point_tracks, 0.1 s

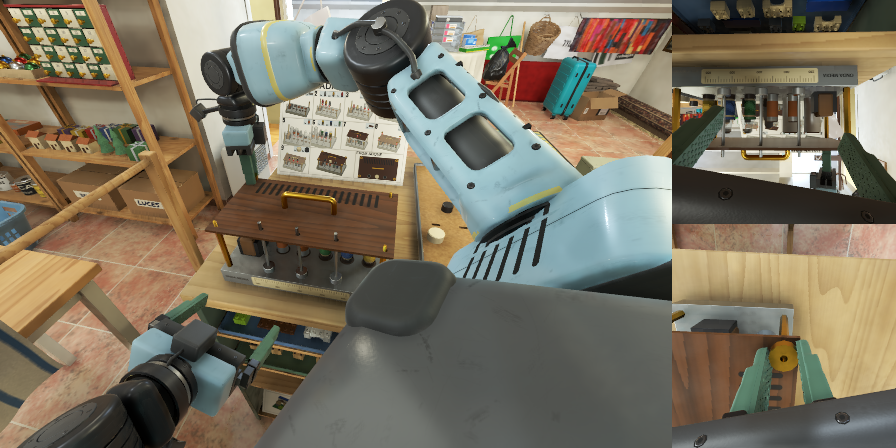R -189 -110 628, -1 77 64, -6 -64 77, 25. L -148 139 410, 21 -21 96, -92 -37 12, 110. Base. Head -55 40. Camera 1325, 0 -77 -64
0: (239.3, 120.2, 0.551)
1: (249.1, 179.1, 0.611)
2: (252.4, 169.0, 0.645)
10: (171.6, 378.6, 0.296)
11: (195.9, 300.2, 0.418)
12: (274.0, 336.3, 0.403)
base: (0.000, 0.000, 0.000)
head: (-0.960, 0.697)

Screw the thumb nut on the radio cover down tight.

0: (239.3, 120.2, 0.551)
1: (248.5, 180.8, 0.605)
2: (252.8, 167.5, 0.650)
head: (-0.958, 0.697)
